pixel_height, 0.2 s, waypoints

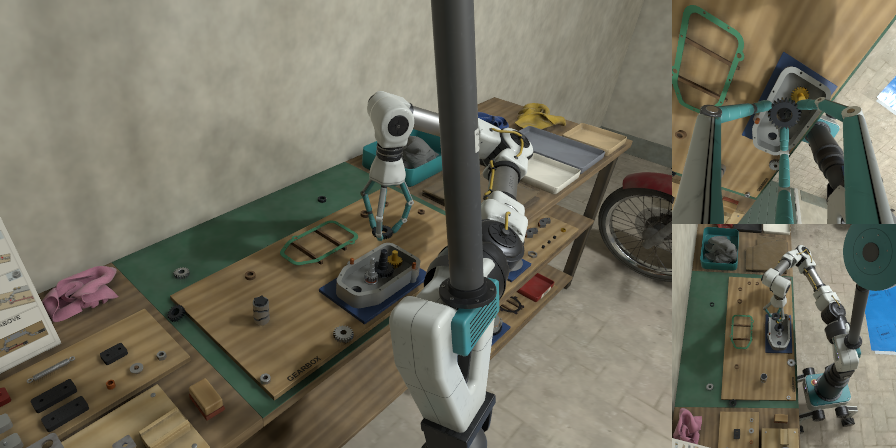R 138 727 1049, 1 100 0, 70 -1 -72, 43, tips 0 -27 198, 24 15 199, -24 15 199. Base. Camera 872, 2 56 83, 100 -3 0

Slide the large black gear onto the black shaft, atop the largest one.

R384237142499500500485t500518495i475485491m524486492 B500500500
